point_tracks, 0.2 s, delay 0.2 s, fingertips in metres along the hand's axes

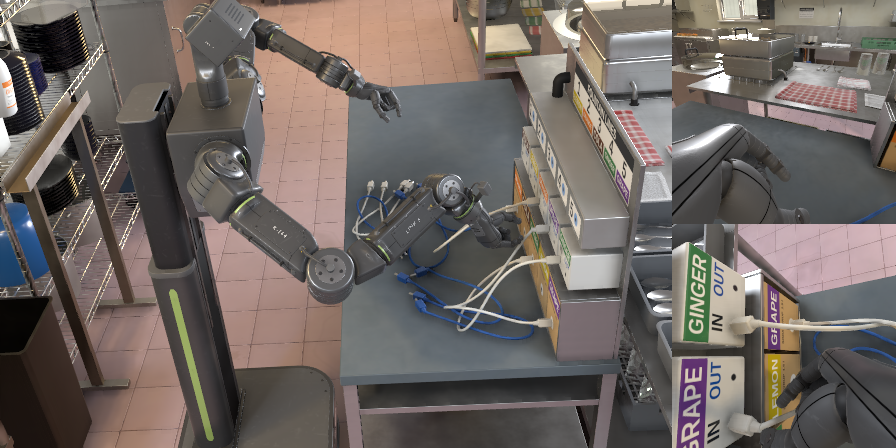R 385 12 1671, 87 -8 48, 10 99 -2, 12, tips 13 22 104, 13 57 105, 5 36 62, -8 33 55, -18 33 50. L 153 -293 2135, 47 88 -2, -77 41 -49, 17, tips 13 -19 104, 13 -60 105, 5 -37 62, -8 -34 56, -18 -33 50. Base. Camera 1178, -9 -83 -55
0: (472.2, 233.7, 1.613)
1: (515.9, 221.3, 1.671)
2: (517.6, 236.1, 1.670)
3 thumb: (0.013, 0.022, 0.104)
4 index: (0.013, 0.057, 0.105)
5 middle: (0.005, 0.036, 0.062)
6 ring: (-0.008, 0.033, 0.055)
7 little: (-0.018, 0.033, 0.050)
10: (370.5, 76.0, 2.137)
11: (386.4, 117.2, 2.126)
12: (396.6, 112.5, 2.144)
13 thumb: (0.013, -0.019, 0.104)
14 index: (0.013, -0.060, 0.105)
15 middle: (0.005, -0.037, 0.062)
16 ring: (-0.008, -0.034, 0.056)
17 little: (-0.018, -0.033, 0.050)
base: (0.000, 0.000, 0.000)

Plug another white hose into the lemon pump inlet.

0: (449.8, 232.6, 1.594)
1: (488.3, 220.2, 1.668)
2: (493.1, 235.6, 1.661)
3 thumb: (0.013, 0.021, 0.104)
4 index: (0.013, 0.058, 0.105)
5 middle: (0.005, 0.037, 0.061)
10: (370.5, 76.0, 2.137)
11: (386.5, 117.2, 2.126)
12: (396.6, 112.5, 2.144)
14 index: (0.013, -0.059, 0.105)
17 little: (-0.018, -0.033, 0.051)
